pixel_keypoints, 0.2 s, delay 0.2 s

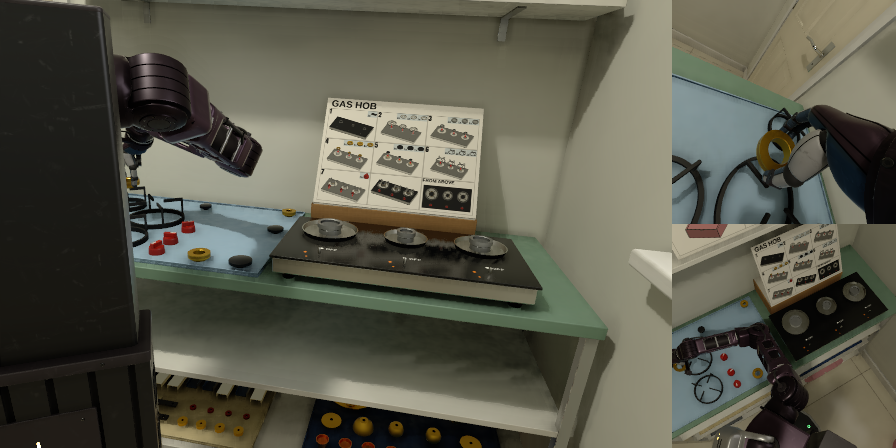R -548 -116 1133, -9 93 36, -75 -30 59, 52, tips 12 7 104, 20 71 105, 5 71 105, -8 34 48, -18 34 44. Base. Camera 417, 6 -94 -33

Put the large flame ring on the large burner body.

R328360482334433488323423482t501516499i500491499m500492499r499501499l500501499
